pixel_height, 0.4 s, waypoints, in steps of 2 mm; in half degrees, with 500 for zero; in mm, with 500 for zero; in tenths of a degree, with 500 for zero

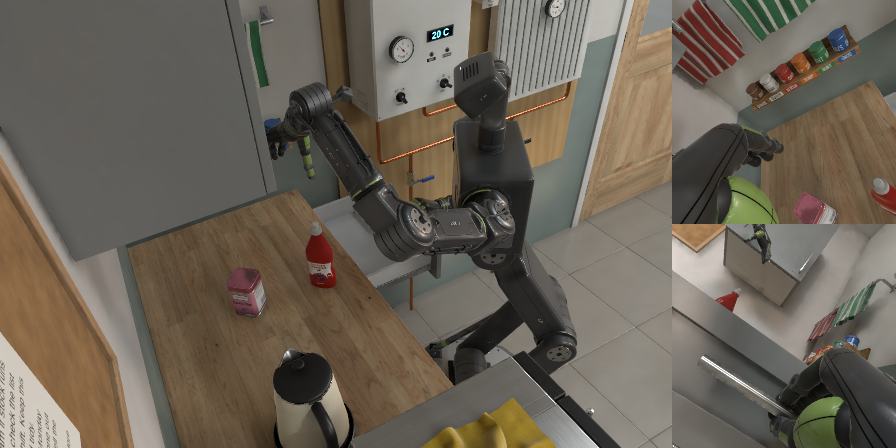R 159 1211 1487, -79 37 -49, -31 -93 -19, 0, tips 15 44 123, 21 52 125, 4 48 122, -12 48 121, -28 57 110. L -151 616 996, -4 100 6, 65 7 -75, 96, tips 15 12 123, 21 -106 124, 4 -106 125, -13 -107 122, -28 -104 102. Base. Camera 2002, -6 62 78, 100 9 0

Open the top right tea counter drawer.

R412220396500501500500t507541474i498476487m501496497r501495498l501496499 L293162693 B500500500
